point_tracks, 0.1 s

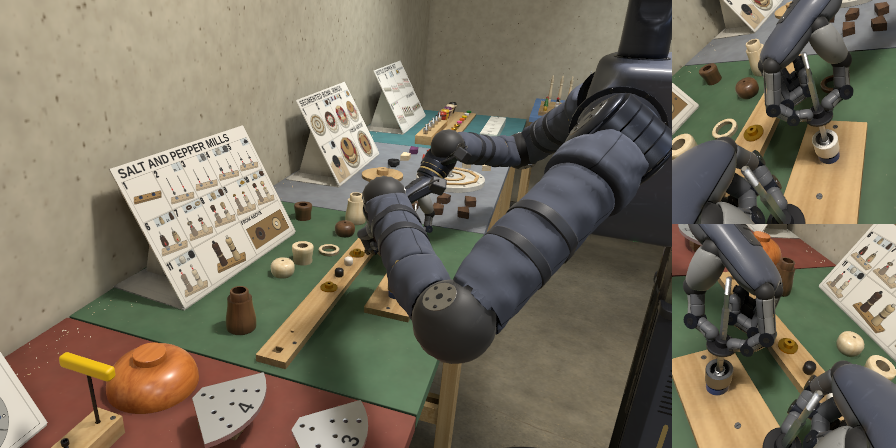R 165 33 1173, 8 99 7, -96 10 -25, 4, tips 18 33 106, 18 59 108, 7 44 67, -10 42 60, -21 40 55. L 122 76 1073, 29 84 46, 27 38 -88, 4, tips 18 -33 106, 19 -60 108, 7 -44 68, -10 -41 60, -22 -41 55. Base. Camera 579, 2 -92 -39
0: (407.7, 182.6, 1.165)
1: (416.9, 237.7, 1.176)
2: (406.6, 238.8, 1.170)
3: (0.018, 0.033, 0.106)
4: (0.018, 0.059, 0.108)
5: (0.007, 0.044, 0.067)
6: (-0.010, 0.042, 0.060)
7: (-0.021, 0.040, 0.055)
10: (381.3, 209.5, 1.018)
11: (399.1, 264.1, 1.063)
12: (394.6, 258.7, 1.084)
13: (0.018, -0.033, 0.106)
14: (0.019, -0.060, 0.108)
15: (0.007, -0.044, 0.068)
16: (-0.010, -0.041, 0.060)
17: (-0.022, -0.041, 0.055)
base: (0.000, 0.000, 0.000)

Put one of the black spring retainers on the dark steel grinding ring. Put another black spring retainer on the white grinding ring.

0: (407.1, 193.7, 1.175)
1: (415.4, 248.3, 1.186)
2: (406.5, 249.3, 1.181)
3: (0.018, 0.034, 0.105)
4: (0.018, 0.056, 0.107)
7: (-0.021, 0.040, 0.054)
10: (380.9, 221.8, 1.028)
11: (398.1, 275.0, 1.074)
12: (394.2, 270.1, 1.093)
13: (0.018, -0.034, 0.105)
14: (0.019, -0.056, 0.106)
17: (-0.021, -0.041, 0.054)
